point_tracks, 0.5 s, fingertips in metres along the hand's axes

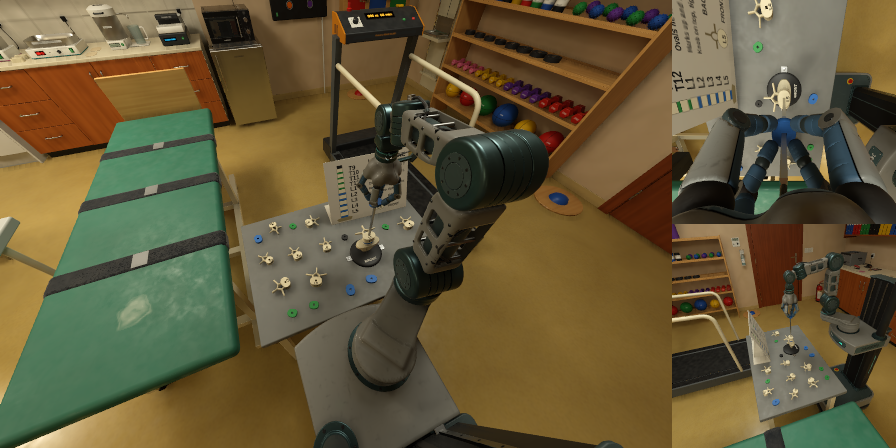R 133 -81 726, 0 62 78, -39 72 -57, 28, tips 0 -25 157, 25 0 157, 0 22 155, -24 0 155. Base. Head -22 52. Camera 855, 0 -62 -78
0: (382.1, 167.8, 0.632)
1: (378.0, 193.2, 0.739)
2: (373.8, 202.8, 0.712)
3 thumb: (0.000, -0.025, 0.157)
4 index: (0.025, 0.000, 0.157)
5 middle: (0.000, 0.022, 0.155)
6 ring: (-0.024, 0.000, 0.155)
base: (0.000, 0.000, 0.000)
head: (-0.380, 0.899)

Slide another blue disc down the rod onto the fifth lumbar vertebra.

0: (382.0, 168.2, 0.632)
1: (379.2, 190.7, 0.748)
2: (372.3, 206.6, 0.703)
3 thumb: (0.000, -0.046, 0.164)
4 index: (0.068, 0.000, 0.164)
5 middle: (0.000, 0.048, 0.163)
6 ring: (-0.062, 0.000, 0.164)
